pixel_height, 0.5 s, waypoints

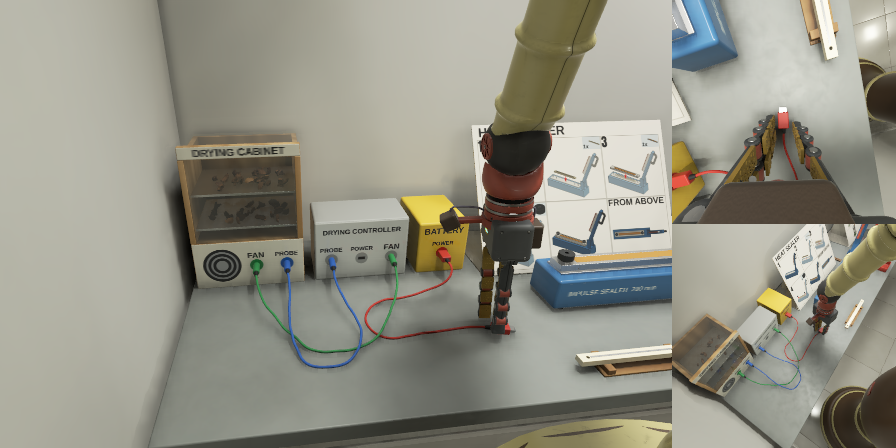R 256 427 552, 7 100 0, -12 1 -99, 28. Base. Camera 461, 0 44 90, 100 0 0

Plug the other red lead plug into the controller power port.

R493320020499500500500 B500500500
